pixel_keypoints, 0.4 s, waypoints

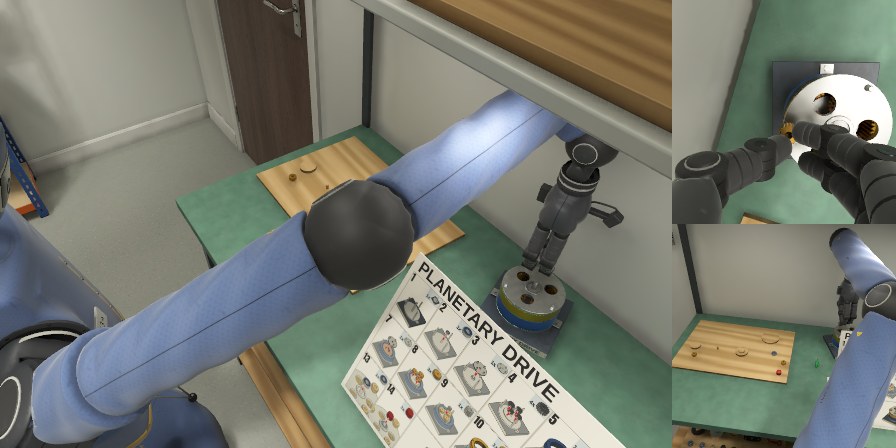R 398 61 951, 3 70 71, -64 56 -53, 2, tips 0 -4 174, 15 16 175, -15 24 178. Base. Camera 844, -2 -71 -71

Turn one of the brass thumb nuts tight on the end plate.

R729481502715549495706549507t500508496i500491495m500500500 B500500500
